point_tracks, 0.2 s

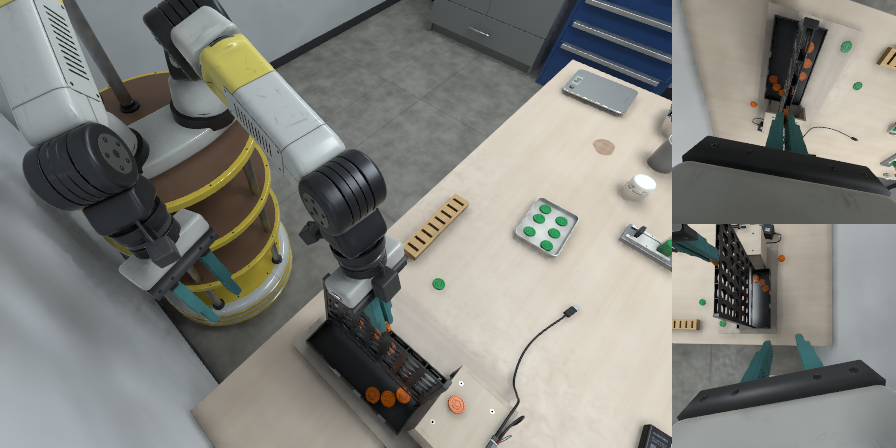R -177 117 541, 33 67 66, -53 71 -46, 40. L 72 151 560, 25 71 65, 69 -60 39, 5. Camera 840, -1 -55 -84
0: (169.7, 250.6, 0.462)
1: (232.6, 283.6, 0.555)
2: (205.9, 315.4, 0.527)
10: (366.0, 271.1, 0.482)
11: (385.7, 312.6, 0.565)
12: (375.4, 323.9, 0.555)

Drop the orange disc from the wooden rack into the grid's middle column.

0: (169.8, 250.8, 0.462)
1: (232.6, 283.8, 0.555)
2: (205.9, 315.6, 0.527)
10: (366.0, 272.1, 0.484)
11: (384.5, 314.5, 0.567)
12: (376.4, 323.4, 0.559)
